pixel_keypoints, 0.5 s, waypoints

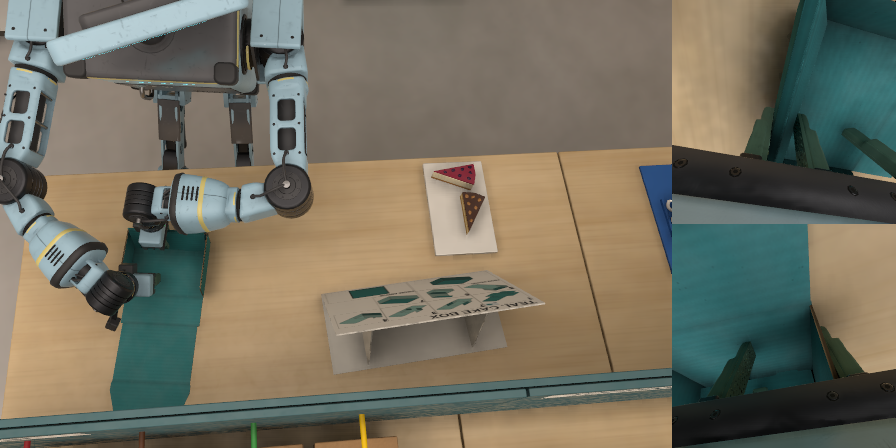R -468 128 1362, -5 -6 100, -100 -3 -5, 69. L -414 35 1379, -5 37 93, -3 93 -38, 24. Base. Camera 2090, 5 -37 -93

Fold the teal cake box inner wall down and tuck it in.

R292591510327580510286578508 L318494505329531506332513503 B500500500
